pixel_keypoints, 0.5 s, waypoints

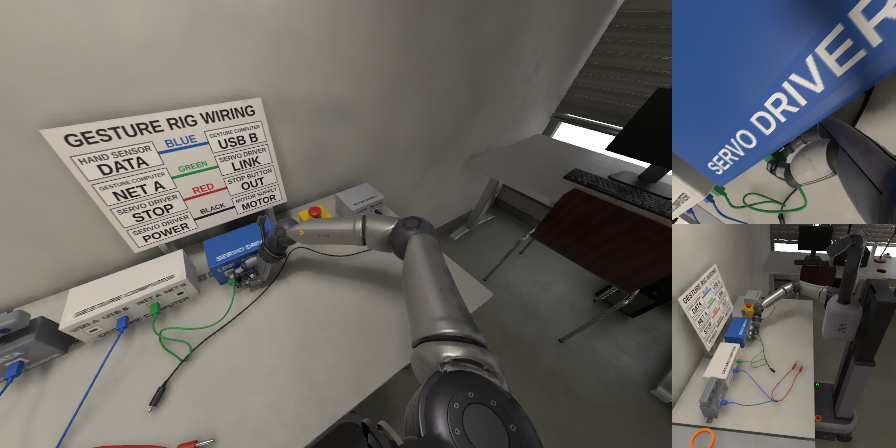R -271 145 596, -90 38 -20, 13 70 71, 9, tips 12 30 104, 19 51 105, 5 51 105, -9 36 47. Base. Camera 557, 0 -72 -69

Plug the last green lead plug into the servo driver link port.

R441551508397575511399581500t502516494i499491497m500492496r500500500 B500500500
